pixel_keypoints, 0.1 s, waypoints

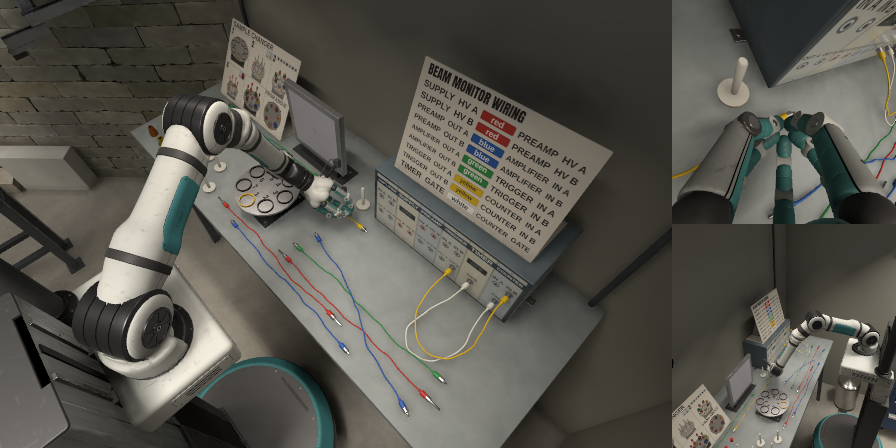R 34 -45 1230, 77 49 42, -38 87 -31, 10, tips 0 -13 147, 12 -4 146, 8 11 147, -8 11 146, -12 -4 146. Base. Camera 1064, -7 -56 -82

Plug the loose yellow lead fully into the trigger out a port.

R480436513508469514503477517t500501500i500500500m500500500r500499500l500500500
